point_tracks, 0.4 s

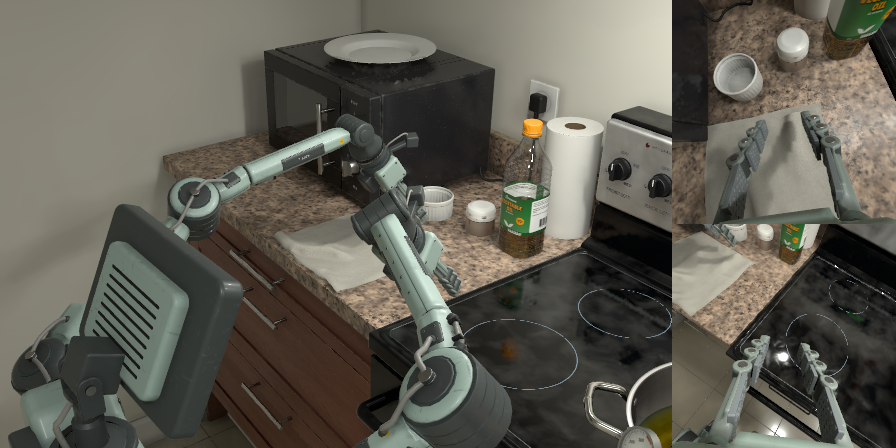R 155 88 1248, 40 40 83, 83 23 -51, 44. L 152 -29 1640, 48 58 65, 55 38 -74, 52. Camera 804, -2 -89 -46
0: (410.2, 251.7, 1.149)
1: (416.6, 274.6, 1.264)
2: (453.5, 285.7, 1.232)
10: (383.4, 172.0, 1.562)
11: (420.5, 215.4, 1.613)
12: (398.8, 202.5, 1.667)

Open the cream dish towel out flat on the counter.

0: (403.3, 238.1, 1.203)
1: (401.8, 264.8, 1.318)
2: (438.7, 273.6, 1.291)
10: (388.7, 176.3, 1.562)
11: (425.6, 219.5, 1.614)
12: (403.7, 206.4, 1.667)
